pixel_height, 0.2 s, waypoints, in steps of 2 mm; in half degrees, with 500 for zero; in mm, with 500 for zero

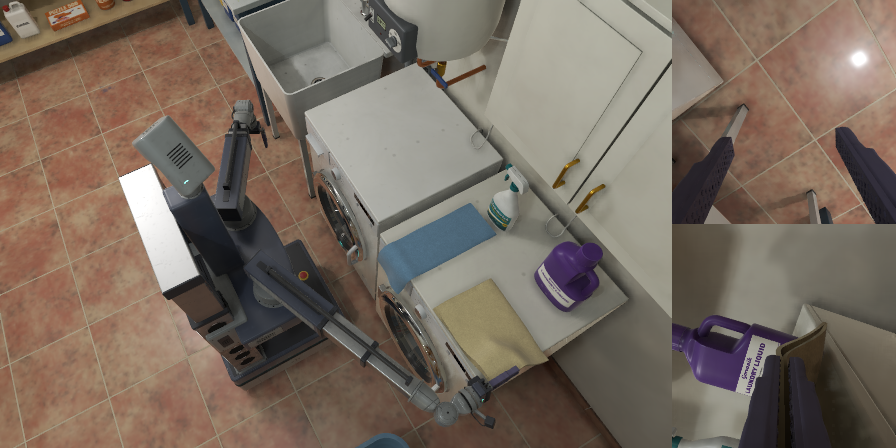R 444 1456 295, 87 0 49, 11 97 -20, 6. L -440 1694 1334, 0 100 0, -100 0 3, 80. Camera 2367, -4 88 48, 100 5 0

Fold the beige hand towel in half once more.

R513370456497500498499 L255144337
